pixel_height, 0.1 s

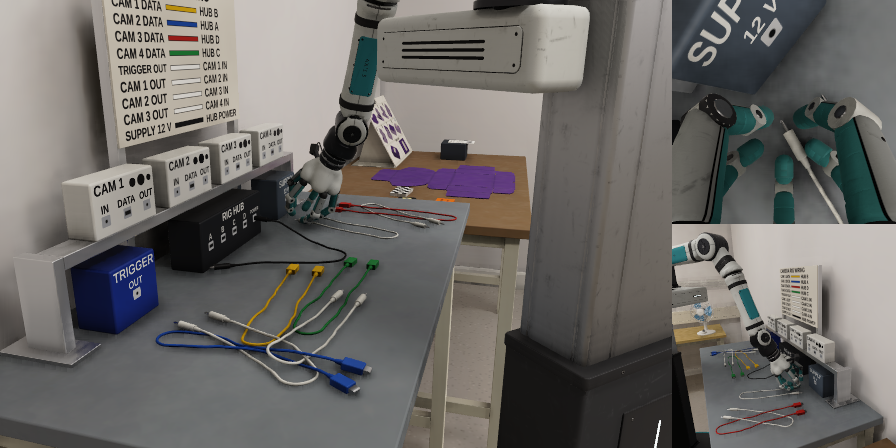R -82 371 1345, -46 84 29, 71 54 -46, 40, tips 0 -28 146, 26 -8 145, 17 23 145, -16 22 145, -26 -8 145. Base. Camera 401, 0 29 96, 100 0 0

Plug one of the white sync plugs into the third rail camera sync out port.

R302214021500500500496t500504501i498501501m498498501r501498502l503501501 B500500500
